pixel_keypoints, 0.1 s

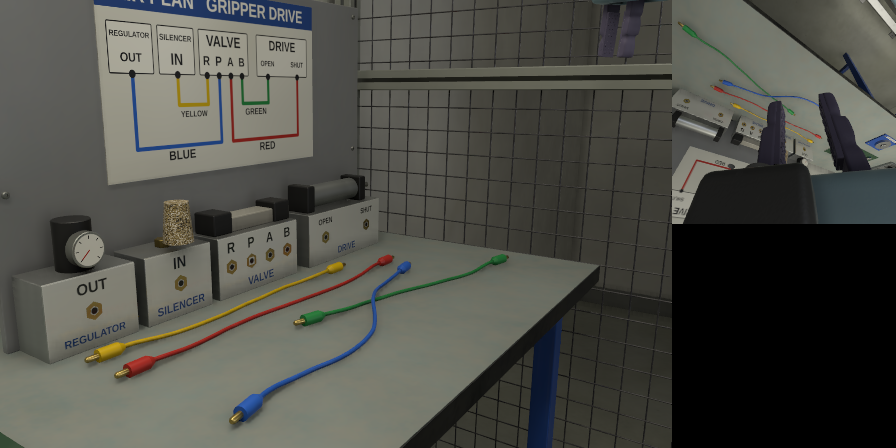R 352 -227 791, -5 96 27, 19 27 -94, 29. Base. Camera 324, 0 -98 -21

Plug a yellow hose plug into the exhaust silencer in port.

R763116495729244505770245481
